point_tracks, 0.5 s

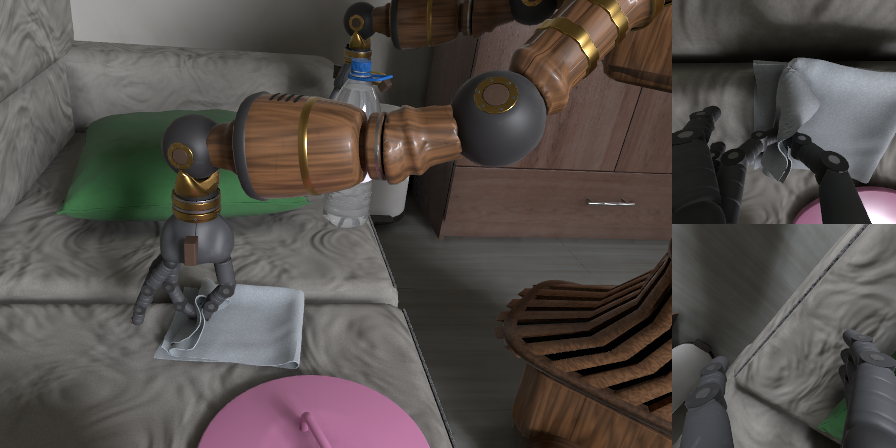R 33 -223 1328, -9 88 46, -61 32 -72, 126, tips 0 -75 145, 23 74 147, 0 74 147, -23 74 147. L -186 115 790, -8 88 46, 100 6 7, 0, tips 0 7 146, 23 -77 145, 0 -9 147, -23 -78 145. Camera 514, 9 -88 -46
0: (354.7, 73.6, 1.273)
1: (367.7, 119.9, 1.381)
2: (329.7, 132.5, 1.275)
3: (0.000, -0.075, 0.145)
4: (0.023, 0.074, 0.147)
5: (0.000, 0.074, 0.147)
6: (-0.023, 0.074, 0.147)
10: (196.6, 229.8, 0.735)
11: (206.2, 307.1, 0.791)
12: (191.4, 306.4, 0.790)
13: (0.000, 0.007, 0.146)
14: (0.023, -0.077, 0.145)
15: (0.000, -0.009, 0.147)
16: (-0.023, -0.078, 0.145)

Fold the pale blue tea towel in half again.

10: (196.9, 223.1, 0.731)
11: (208.7, 301.0, 0.787)
12: (193.8, 300.5, 0.786)
13: (0.000, -0.013, 0.136)
15: (0.000, 0.019, 0.132)
